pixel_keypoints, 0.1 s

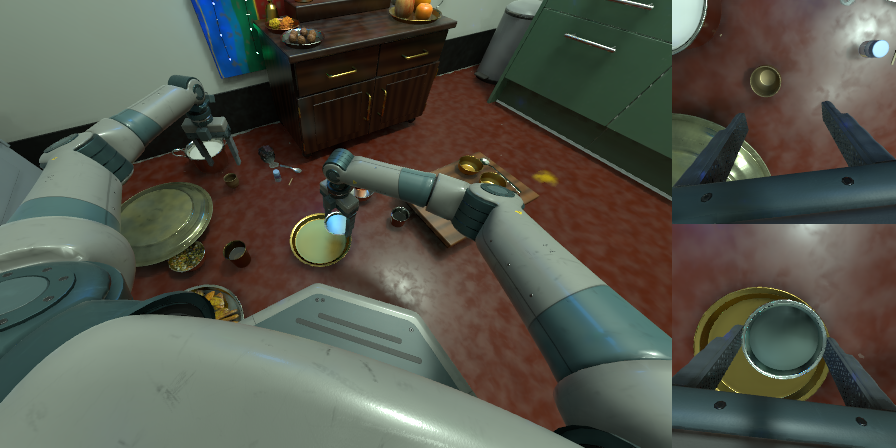R 7 -4 789, -1 55 83, 65 64 -42, 98. L -426 -239 857, 0 56 83, 100 -5 3, 92. Camera 743, 0 -56 -83

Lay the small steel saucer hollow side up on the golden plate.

R491473510483490505502518512
